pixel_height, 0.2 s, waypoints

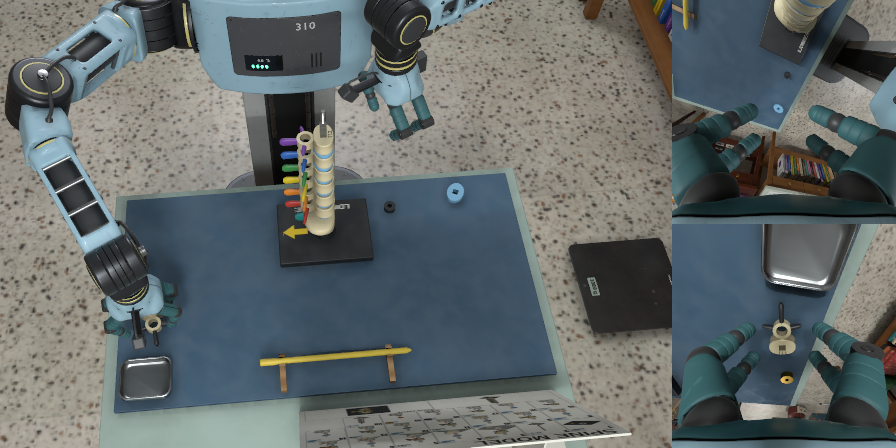R -304 1148 534, -3 99 11, -97 0 -25, 58, tips 19 -37 131, 19 37 131, -19 37 131, -19 -37 131. L 98 922 769, 5 100 4, -48 -1 88, 46, tips 19 30 115, 19 -32 117, -19 -33 118, -19 32 117. Base. Camera 1219, 1 85 53, 100 -1 0

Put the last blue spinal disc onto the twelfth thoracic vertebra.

R146316071500500500500t500499500i500501500m500500500r500500500 L421135232499475501494t500497499i500504497m500504496r500496497 B500500500
